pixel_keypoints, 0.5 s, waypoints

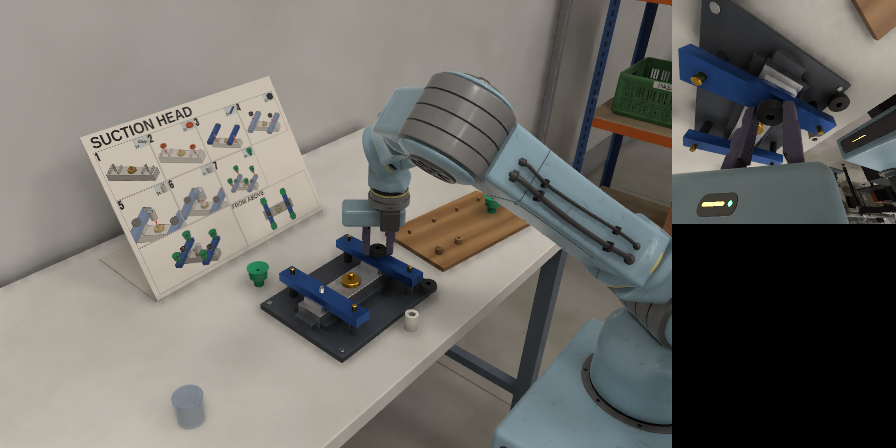R 88 40 1071, 0 85 53, 100 0 0, 28. Base. Camera 1535, 0 -85 -53

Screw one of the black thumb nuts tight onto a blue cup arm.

R551445501537535501559536499 B500500500
